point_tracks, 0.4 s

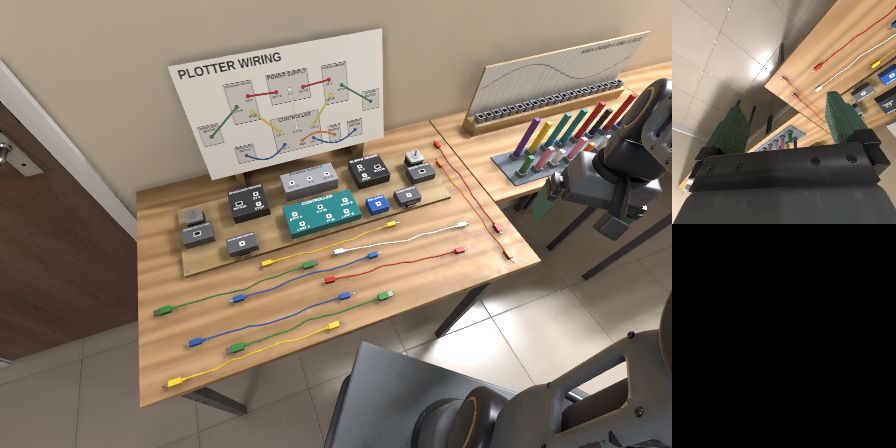R 385 -15 527, 0 57 82, -95 -26 18, 94. Base. Head 18 55. Camera 721, 0 -57 -82
0: (628.0, 159.8, 0.428)
1: (611.8, 222.8, 0.516)
2: (535.7, 205.0, 0.537)
base: (0.000, 0.000, 0.000)
head: (0.318, 0.968)

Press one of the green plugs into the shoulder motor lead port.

0: (628.1, 159.9, 0.428)
1: (611.9, 222.9, 0.516)
2: (535.7, 205.1, 0.537)
base: (0.006, 0.001, 0.249)
